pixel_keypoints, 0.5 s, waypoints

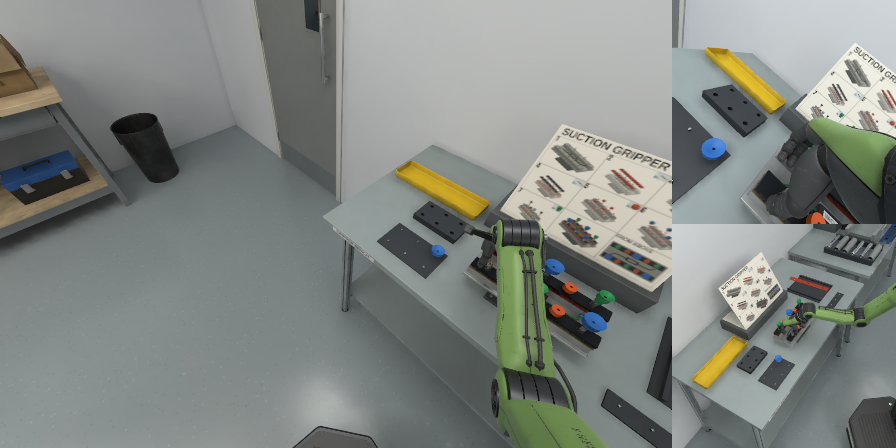R 401 84 744, 0 67 74, 58 -61 54, 46, tips 15 16 125, 24 77 125, 7 78 125, -10 40 66. Base. Camera 1597, 0 -67 -74

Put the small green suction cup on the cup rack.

R727532370689586395704570377t500500500i500500500m500501500r500500500 B500500500
